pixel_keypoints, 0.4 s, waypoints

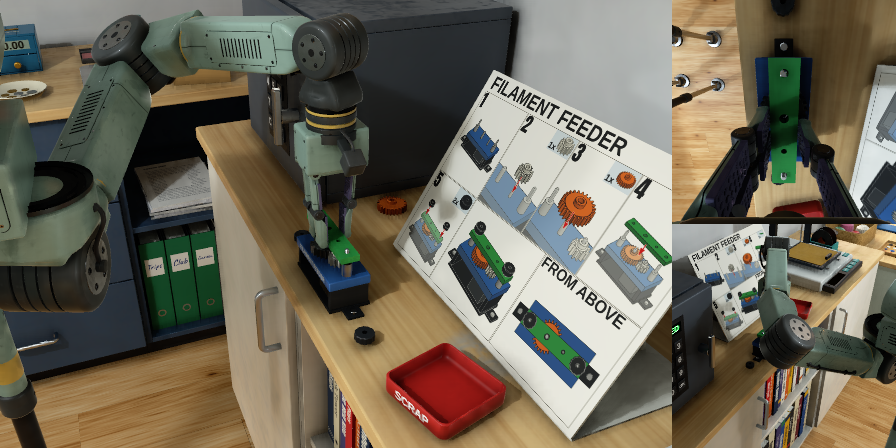R -6 3 896, 0 87 50, 93 -19 32, 25. Base. Camera 1405, 0 -87 -50

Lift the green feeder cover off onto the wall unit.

R493369494481496496506489493
